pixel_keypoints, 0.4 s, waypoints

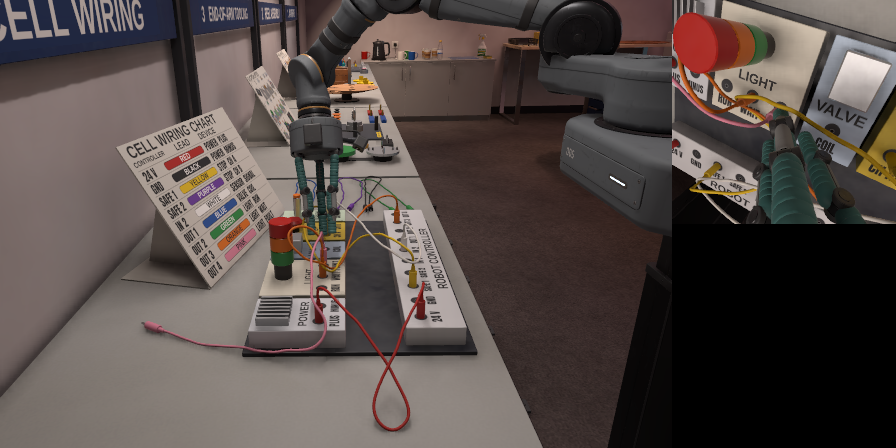R -26 7 982, 7 100 -7, -83 10 55, 28. Base. Camera 475, -2 -93 -37

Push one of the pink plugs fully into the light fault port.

R486440508498532494476536493 B500500500
